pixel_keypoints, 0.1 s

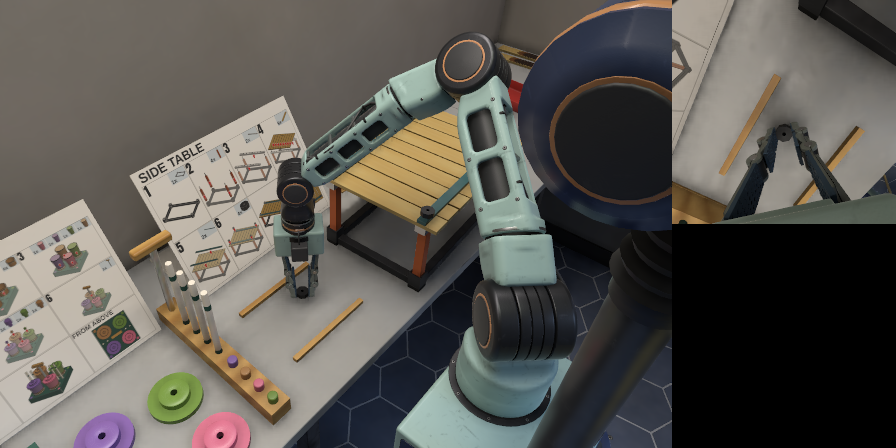R -72 134 1124, 0 74 67, 100 -5 6, 25. Base. Camera 880, 0 -74 -67

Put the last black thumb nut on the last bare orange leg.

R463530497461590498470589497 B500500500
